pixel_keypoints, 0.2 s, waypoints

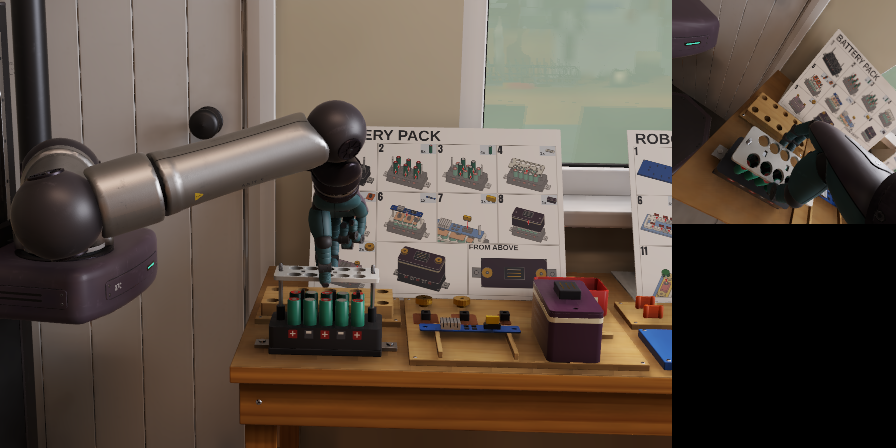R -14 64 1409, -1 98 21, 3 -21 98, 53, tips 15 13 124, 24 81 125, 6 81 125, -10 43 56, -22 42 51. Base. Camera 475, 1 -98 -22

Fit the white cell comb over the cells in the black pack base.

R490447501488582506490565496t501528495i499487498m499486497r500500500l500500500 B500500500
